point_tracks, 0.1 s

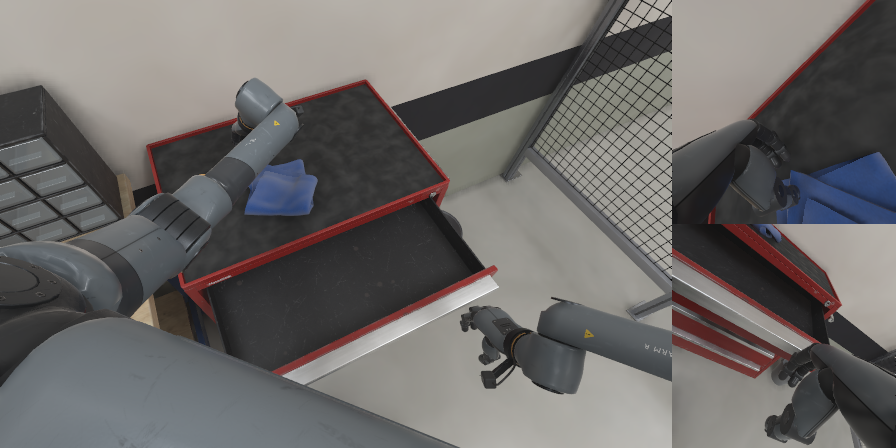R 298 249 744, 4 60 80, -19 -78 60, 51, tips 17 13 123, 27 81 125, 6 81 125, -16 82 121. L -202 -169 895, -4 73 69, 52 60 -61, 34, tips 17 -21 123, 26 -72 125, 6 -72 124, -15 -72 121. Camera 1663, 0 -54 -84
0: (494.0, 318.5, 0.649)
1: (483.0, 357.5, 0.723)
2: (468.7, 324.4, 0.766)
3: (0.017, 0.013, 0.123)
4: (0.027, 0.081, 0.125)
5: (0.006, 0.081, 0.125)
6: (-0.016, 0.082, 0.121)
10: (249.8, 112.3, 0.812)
11: (259.9, 162.0, 0.878)
12: (251.8, 151.6, 0.911)
13: (0.017, -0.021, 0.123)
14: (0.026, -0.072, 0.125)
15: (0.006, -0.072, 0.124)
16: (-0.015, -0.072, 0.121)

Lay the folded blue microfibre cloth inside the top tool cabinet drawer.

0: (494.1, 318.6, 0.649)
1: (483.1, 357.5, 0.723)
2: (468.7, 324.5, 0.765)
4: (0.027, 0.080, 0.125)
5: (0.006, 0.082, 0.125)
6: (-0.016, 0.081, 0.121)
10: (250.5, 115.4, 0.819)
11: (260.5, 164.4, 0.885)
12: (252.4, 154.0, 0.917)
14: (0.025, -0.071, 0.125)
15: (0.006, -0.073, 0.124)
